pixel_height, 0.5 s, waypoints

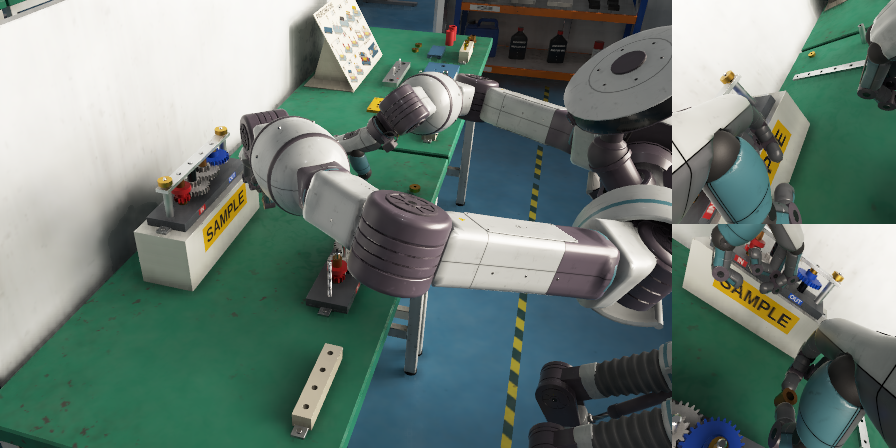R 6 752 1294, -10 99 3, -95 -10 30, 6, tips 24 38 133, 27 72 135, 9 56 79. L -161 723 1213, -3 100 6, 40 7 -91, 16, tips 24 -33 133, 26 -84 135, 9 -54 93. Base. Camera 877, 0 55 84, 100 0 0

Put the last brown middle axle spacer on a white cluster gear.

R347211122500500499494t501506498i501495498m500500500 L261197154500500500500t500500500i500500500m500501499 B500500500
